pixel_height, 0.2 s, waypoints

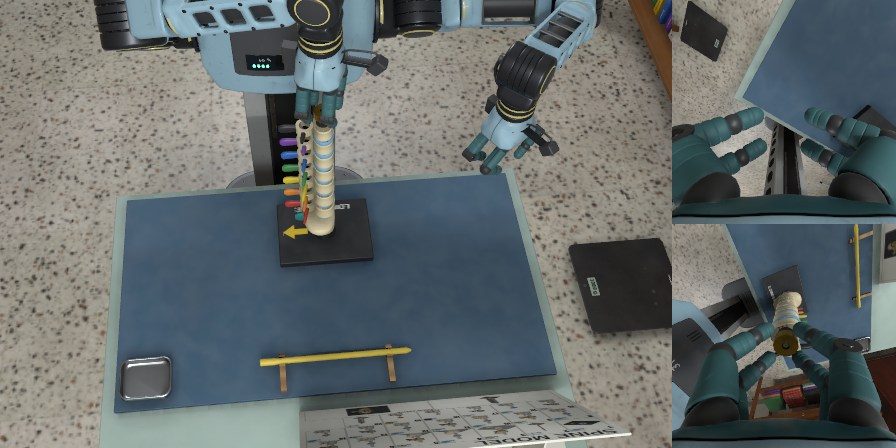R -13 858 734, 2 100 2, -23 2 -97, 18, tips 18 -17 131, 19 17 131, -19 17 131, -19 -17 131. L 284 1039 776, 0 100 0, -77 0 -64, 35, tips 18 25 110, 19 -25 110, -19 -25 109, -19 25 109. Base. Camera 1219, 1 85 53, 100 -1 0

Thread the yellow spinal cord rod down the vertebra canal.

R321109360500427499501t500500500i500500500m500500500r500500501 L497160180500500500501t500500500i500500500m500500500r500499500 B500500500
